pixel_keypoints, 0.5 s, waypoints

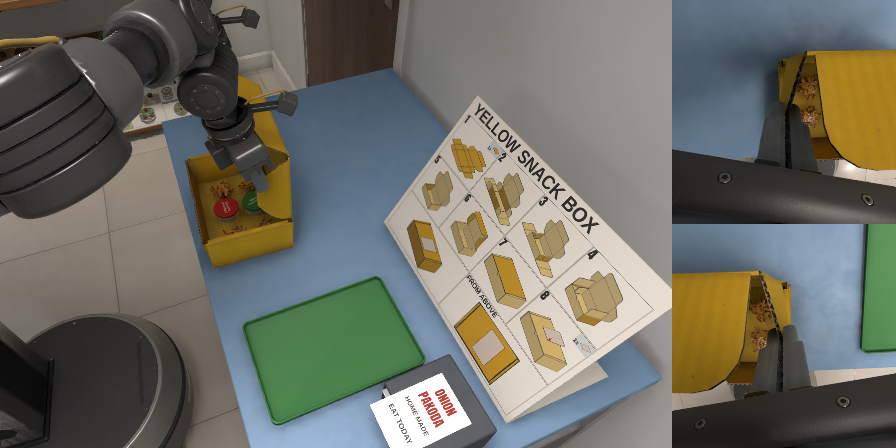R -122 -67 755, 17 54 82, 51 67 -54, 2. L -197 -240 899, 20 62 76, 9 76 -65, 2. Base. Camera 1528, 0 -64 -77

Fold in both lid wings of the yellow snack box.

R375359526412430515413441517 L357251485392330495390323490 B500500500
